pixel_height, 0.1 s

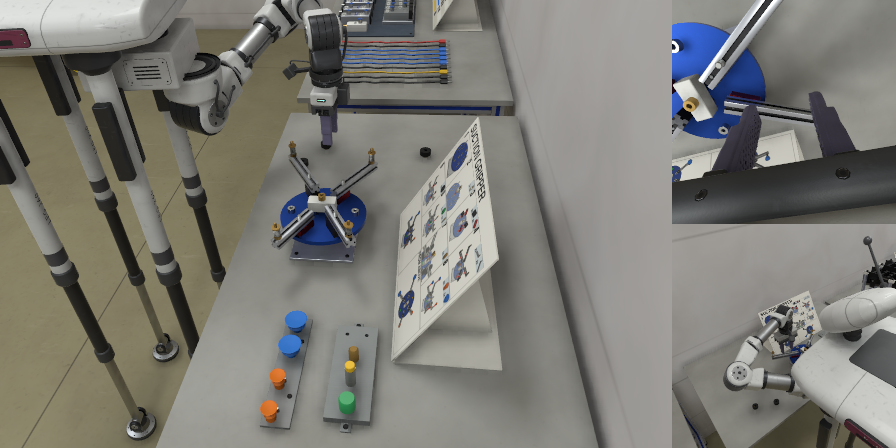R -45 614 1064, 0 100 0, 20 0 98, 45. Base. Camera 820, -3 63 77, 100 5 0

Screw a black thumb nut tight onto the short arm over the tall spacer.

R329125205500482500500 B500500500
